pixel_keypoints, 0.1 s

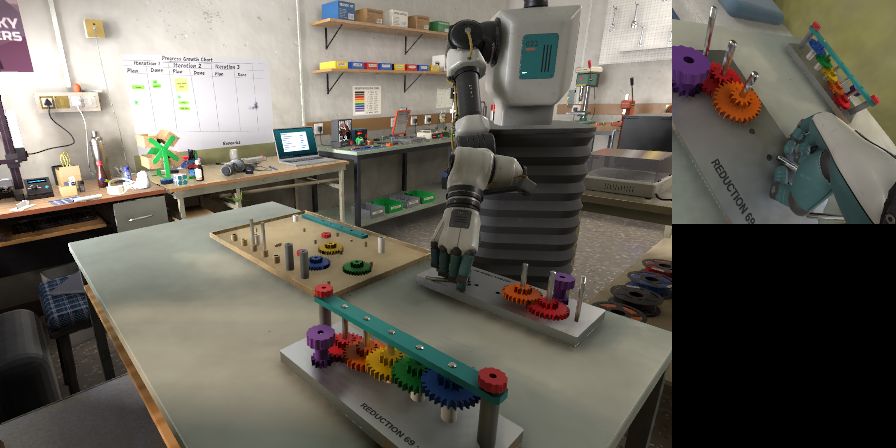R 225 111 713, 3 96 29, -41 28 -87, 8, tips 18 30 107, 18 63 108, 7 43 74, -10 41 66, -21 39 59. Base. Camera 1160, -3 -95 -30

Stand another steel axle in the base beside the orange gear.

R629496500626588497624596503t500505500i500495500m500500500r500500500l500500500 B500500500
